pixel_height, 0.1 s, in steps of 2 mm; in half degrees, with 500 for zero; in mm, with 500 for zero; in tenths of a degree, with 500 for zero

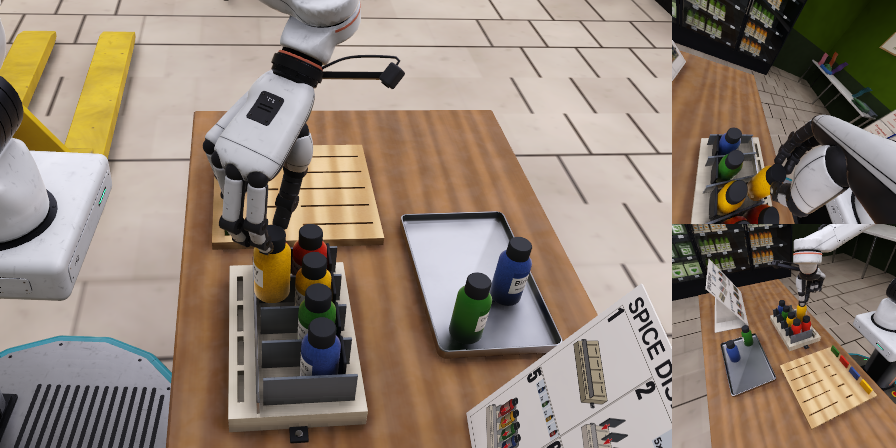R -49 603 690, 0 100 -2, -56 -2 -83, 24, tips 21 44 176, 34 91 178, 9 86 177, -15 61 79, -31 60 72. Base. Camera 1644, 4 65 76, 100 -6 0

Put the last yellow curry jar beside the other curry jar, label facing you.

R269230517498498498485t504525492i496480493m500496499r500500500l501500500
